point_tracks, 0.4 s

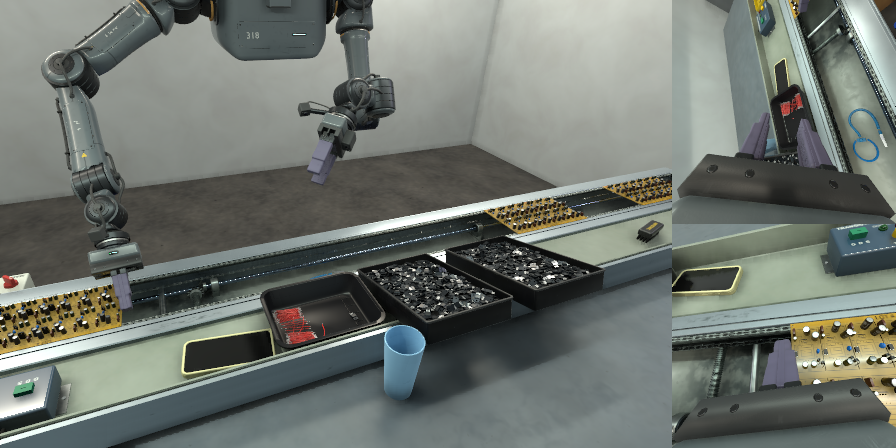R -434 166 854, 34 90 -26, -89 21 -40, 0. L -40 -108 886, -37 89 -27, 11 34 94, 40. Base. Camera 595, 2 -86 -50
0: (113.5, 250.0, 0.885)
1: (130.2, 302.1, 0.858)
2: (119.6, 304.9, 0.850)
10: (337.1, 126.5, 0.919)
11: (318.4, 178.6, 0.914)
12: (314.1, 166.0, 0.858)
base: (0.000, 0.000, 0.000)

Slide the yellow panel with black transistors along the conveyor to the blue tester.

0: (106.5, 251.1, 0.880)
1: (123.2, 303.5, 0.853)
2: (111.7, 306.5, 0.845)
10: (337.2, 126.5, 0.918)
11: (318.5, 178.6, 0.913)
12: (314.2, 166.0, 0.858)
